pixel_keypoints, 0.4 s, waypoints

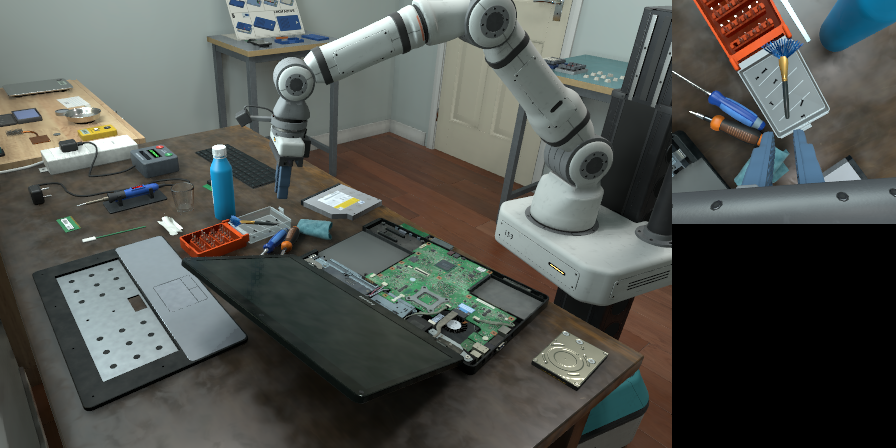R -111 -70 1055, -15 88 45, -27 -48 84, 18. Base. Camera 546, 2 -87 -49

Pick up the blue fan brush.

R461403537431480515428467515
